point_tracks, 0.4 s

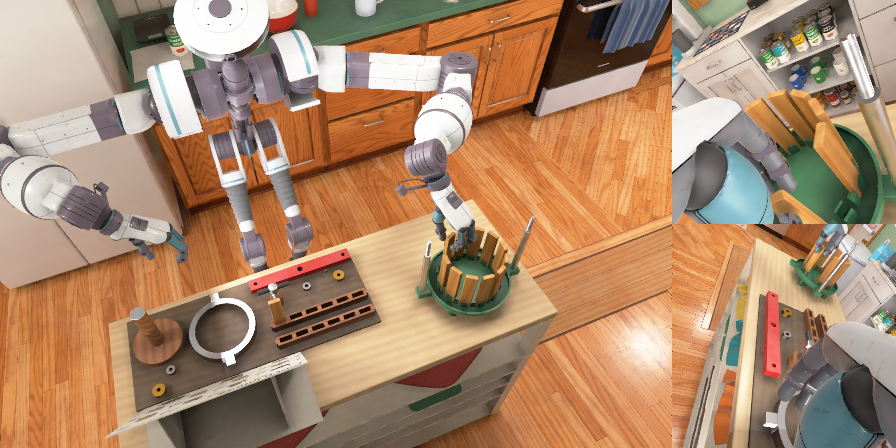R -459 80 1317, 6 62 78, 100 -4 -4, 60, tips 21 18 153, 30 98 155, 6 98 154. L 310 43 1339, 7 63 78, -73 -50 47, 21, tips 21 -37 153, 30 -78 155, 5 -79 154. Base. Camera 1252, -6 -63 -78
0: (147.9, 225.0, 1.223)
1: (149.1, 253.3, 1.318)
2: (178.5, 252.3, 1.315)
3: (0.021, 0.018, 0.153)
4: (0.030, 0.098, 0.155)
5: (0.006, 0.098, 0.154)
10: (454.1, 210.4, 1.246)
11: (442.6, 235.0, 1.349)
12: (455.1, 242.7, 1.330)
13: (0.021, -0.037, 0.153)
14: (0.030, -0.078, 0.155)
15: (0.005, -0.079, 0.154)
base: (0.000, 0.000, 0.000)

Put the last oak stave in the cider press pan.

0: (147.9, 224.8, 1.223)
1: (149.1, 253.2, 1.318)
2: (178.4, 252.1, 1.315)
3: (0.022, 0.018, 0.153)
5: (0.006, 0.099, 0.154)
10: (452.9, 197.8, 1.210)
11: (440.4, 223.4, 1.314)
12: (454.8, 232.4, 1.292)
13: (0.021, -0.034, 0.153)
14: (0.030, -0.082, 0.155)
15: (0.005, -0.081, 0.154)
